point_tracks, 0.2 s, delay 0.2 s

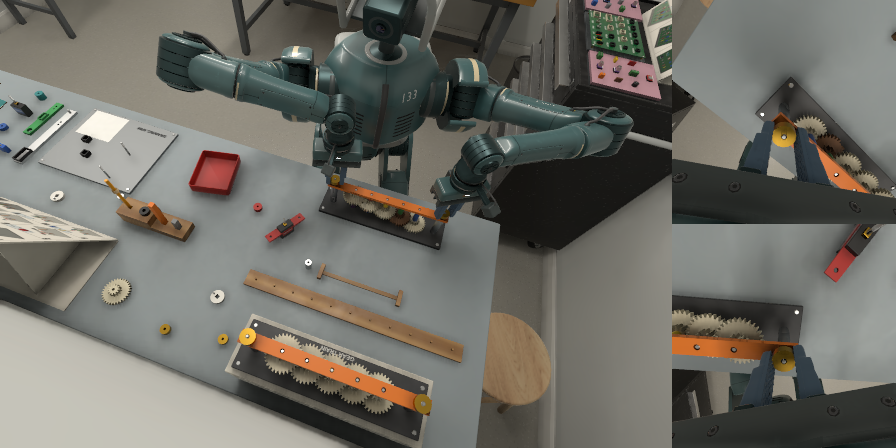R -2 -115 853, -5 50 86, -100 -5 -3, 23. L 266 -28 817, -5 50 86, -98 16 -15, 25. Base. Camera 785, 5 -50 -86
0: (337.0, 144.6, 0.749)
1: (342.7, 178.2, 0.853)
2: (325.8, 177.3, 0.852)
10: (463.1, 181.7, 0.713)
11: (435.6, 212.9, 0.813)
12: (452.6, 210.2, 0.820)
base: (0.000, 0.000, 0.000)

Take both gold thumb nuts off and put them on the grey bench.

0: (336.9, 144.7, 0.747)
1: (336.5, 175.4, 0.855)
2: (331.9, 180.3, 0.847)
10: (462.9, 181.6, 0.713)
11: (443.2, 214.7, 0.812)
12: (445.0, 208.4, 0.822)
